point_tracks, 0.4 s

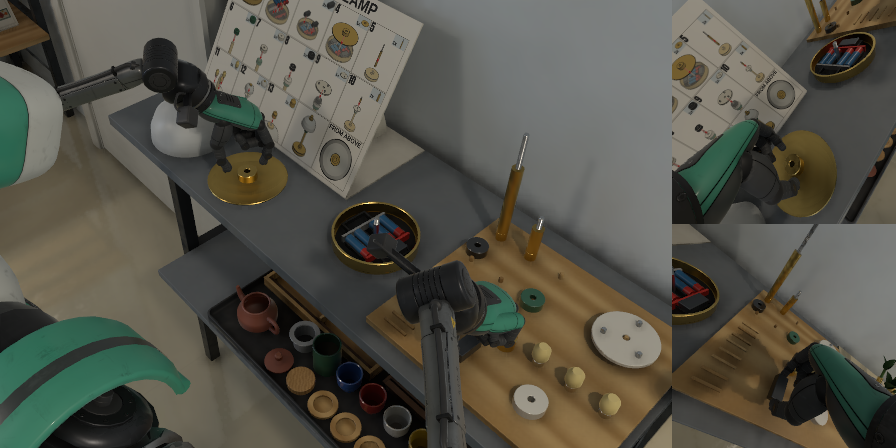R 170 152 897, -1 71 71, 77 -44 45, 21, tips 15 21 125, 15 71 125, 7 43 68, -10 40 61, -21 40 55. L -151 -103 1156, -1 71 71, -95 21 -22, 29, tips 15 -17 124, 15 -77 125, 6 -44 75, -10 -40 66, -21 -39 59. Base. Camera 770, 1 -71 -71
0: (481.8, 280.8, 0.812)
1: (456.1, 349.6, 0.888)
2: (478.0, 332.9, 0.906)
3: (0.015, 0.021, 0.125)
4: (0.015, 0.071, 0.125)
5: (0.007, 0.043, 0.068)
6: (-0.010, 0.040, 0.061)
7: (-0.021, 0.040, 0.055)
10: (237.4, 100.6, 1.071)
11: (229.7, 163.6, 1.150)
12: (258.4, 157.9, 1.161)
13: (0.015, -0.017, 0.124)
14: (0.015, -0.077, 0.125)
15: (0.006, -0.044, 0.075)
16: (-0.010, -0.040, 0.066)
17: (-0.021, -0.039, 0.059)
base: (0.000, 0.000, 0.000)

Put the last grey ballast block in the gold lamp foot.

0: (451.4, 228.8, 0.837)
1: (433.0, 297.2, 0.916)
2: (447.0, 287.5, 0.928)
3: (0.016, 0.035, 0.122)
4: (0.017, 0.057, 0.122)
5: (0.007, 0.043, 0.064)
6: (-0.010, 0.041, 0.057)
7: (-0.021, 0.040, 0.053)
10: (237.3, 100.5, 1.071)
11: (229.6, 163.6, 1.150)
12: (258.4, 157.9, 1.161)
16: (-0.010, -0.040, 0.065)
17: (-0.021, -0.040, 0.060)
